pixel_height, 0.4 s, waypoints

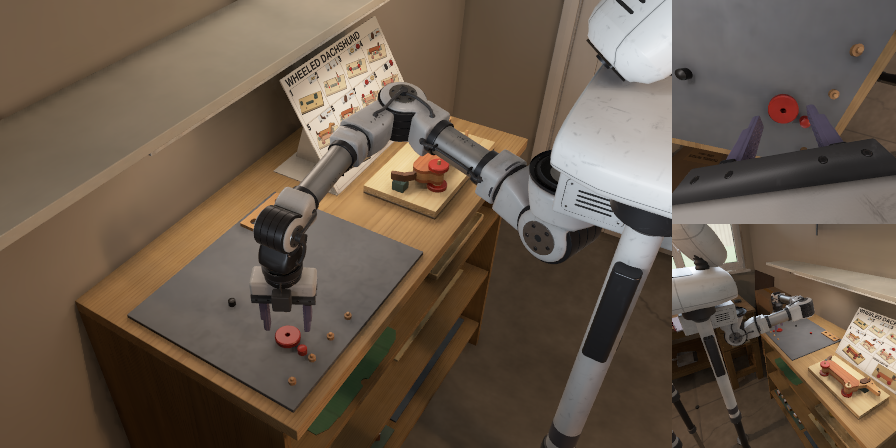R -101 904 806, 0 100 0, 100 0 -6, 62. Base. Camera 956, -1 64 77, 100 1 0

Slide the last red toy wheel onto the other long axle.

R287333023
